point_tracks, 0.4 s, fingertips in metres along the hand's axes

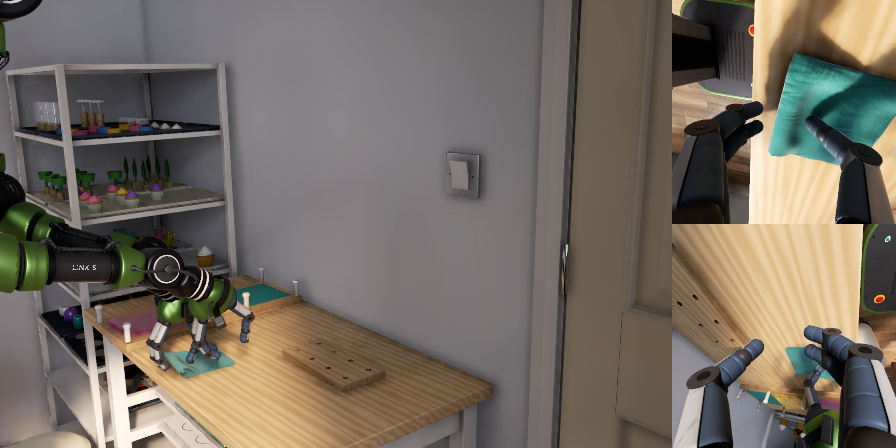R -212 234 1308, 17 82 55, -89 37 -26, 44, tips 0 -31 146, 12 30 147, -12 30 147. L -344 292 1434, -6 99 14, 76 -4 64, 46, tips 0 32 146, 12 -31 147, -12 -31 147. Base. Camera 1383, -3 -98 -21
0: (210.5, 295.8, 1.241)
1: (242.6, 335.1, 1.316)
2: (212.1, 348.7, 1.299)
3 thumb: (0.000, -0.031, 0.146)
4 index: (0.012, 0.030, 0.147)
5 middle: (-0.012, 0.030, 0.147)
10: (177.0, 304.2, 1.418)
11: (189.3, 355.7, 1.455)
12: (161.2, 361.0, 1.413)
13 thumb: (0.000, 0.032, 0.146)
14 index: (0.012, -0.031, 0.147)
15 middle: (-0.012, -0.031, 0.147)
base: (0.000, 0.000, 0.000)

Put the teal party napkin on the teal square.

0: (210.6, 295.9, 1.241)
1: (242.8, 335.0, 1.316)
2: (212.0, 348.8, 1.299)
3 thumb: (0.000, -0.032, 0.146)
10: (170.7, 306.4, 1.410)
11: (182.7, 358.3, 1.447)
12: (154.4, 363.4, 1.404)
14 index: (0.012, -0.030, 0.147)
15 middle: (-0.012, -0.030, 0.147)
